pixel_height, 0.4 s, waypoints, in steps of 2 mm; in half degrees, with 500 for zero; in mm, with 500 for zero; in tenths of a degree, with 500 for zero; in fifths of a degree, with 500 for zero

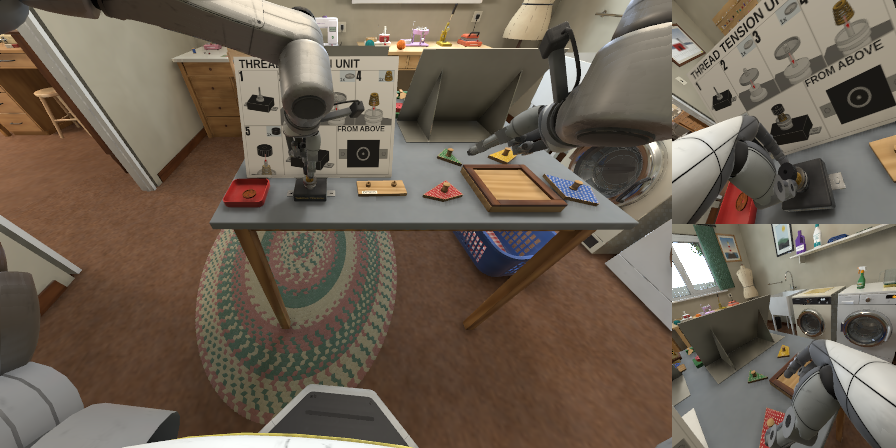R 299 199 408, -30 71 64, 91 1 42, 50, tips 11 5 134, 16 97 136, 6 47 80, -11 43 71. L -67 299 479, -1 100 0, 35 0 -94, 11, tips 16 -32 134, 17 -70 136, 7 -49 68, -11 -47 60. Base. Head 5 46. Camera 1179, 0 72 69, 100 0 0

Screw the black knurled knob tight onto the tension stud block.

R492141490500500500499t500500500i500500500m500500500r500500500 L308167440501534499489t501483495i502518494m499500501r500500500 B500500500
